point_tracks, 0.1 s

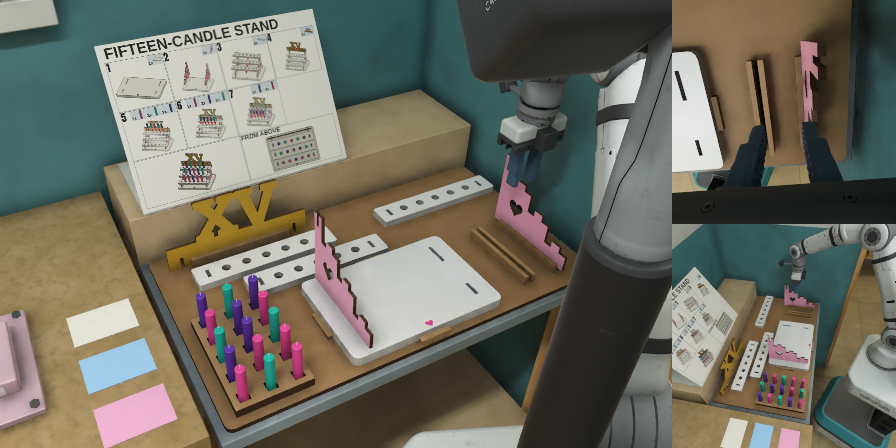R 338 -87 1170, -2 79 61, 88 -28 39, 30. Base. Camera 1609, 1 -79 -61
0: (534.2, 116.8, 1.097)
1: (509.7, 179.0, 1.160)
2: (530.9, 172.1, 1.180)
base: (0.000, 0.000, 0.000)

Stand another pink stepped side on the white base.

0: (544.2, 119.3, 1.113)
1: (519.8, 180.5, 1.177)
2: (540.5, 173.5, 1.197)
